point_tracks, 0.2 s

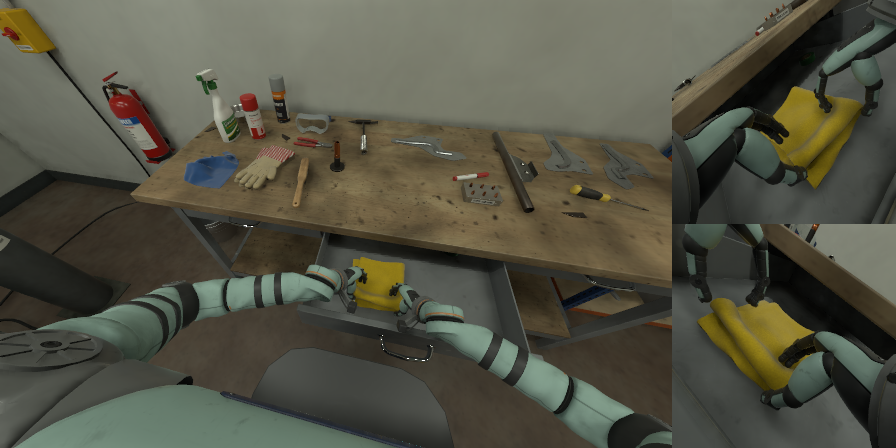R 178 239 678, -25 59 77, -2 -80 60, 45, tips 12 10 104, 17 67 105, 4 69 106. L 67 193 672, 25 69 68, -52 68 -51, 46, tips 13 -10 104, 18 -69 105, 3 -68 105. Base. Head 12 48. Camera 702, -1 -63 -78
0: (414.3, 287.2, 0.586)
1: (395.7, 313.0, 0.659)
2: (391.7, 291.3, 0.698)
3: (0.012, 0.010, 0.104)
4: (0.017, 0.067, 0.105)
5: (0.004, 0.069, 0.106)
10: (349.1, 264.9, 0.590)
11: (352.0, 296.9, 0.655)
12: (362.4, 278.6, 0.688)
13: (0.013, -0.010, 0.104)
14: (0.018, -0.069, 0.105)
15: (0.003, -0.068, 0.105)
base: (0.000, 0.000, 0.000)
head: (0.211, 0.839)

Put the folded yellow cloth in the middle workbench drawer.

0: (414.2, 287.4, 0.588)
1: (395.6, 313.4, 0.660)
2: (391.7, 291.6, 0.700)
4: (0.017, 0.068, 0.105)
5: (0.003, 0.067, 0.106)
10: (349.4, 262.6, 0.586)
11: (351.9, 295.1, 0.650)
12: (362.9, 277.2, 0.683)
13: (0.013, -0.009, 0.104)
15: (0.003, -0.069, 0.105)
head: (0.213, 0.838)
